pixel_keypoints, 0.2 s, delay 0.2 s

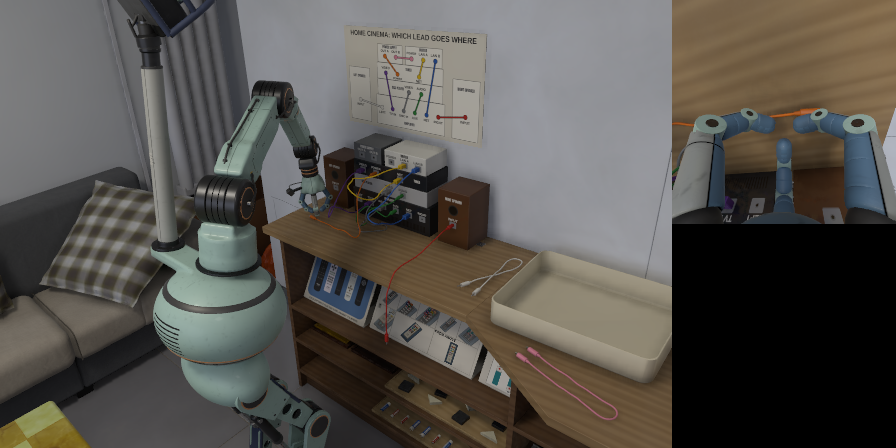R -66 -39 2044, 15 89 43, -5 -43 90, 23, tips 0 -19 133, 17 10 132, -17 10 132. Base. Camera 923, -7 -89 -45

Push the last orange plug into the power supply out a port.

R476434496478484498483474500t500500500i500500500m499501500
